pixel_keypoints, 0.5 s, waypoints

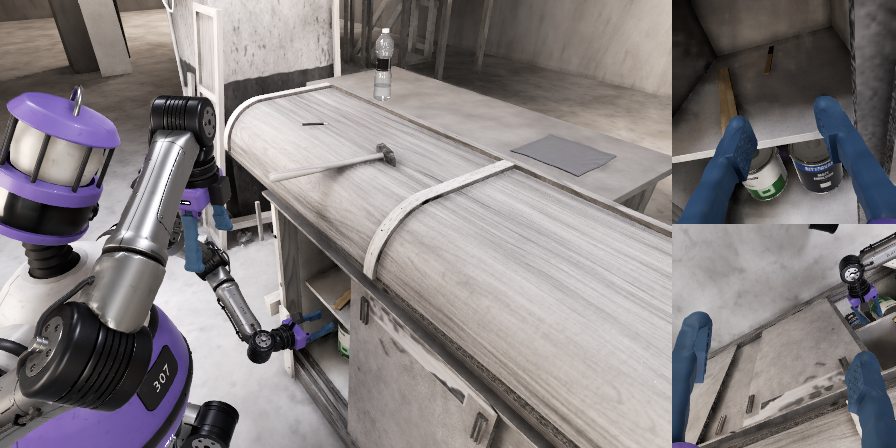R -208 31 713, 0 83 56, 19 -55 81, 100. L -39 292 1291, 78 -19 59, 61 45 -66, 45. Camera 1091, 0 -83 -56

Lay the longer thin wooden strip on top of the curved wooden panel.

R361431500 L484606608513609626496593620
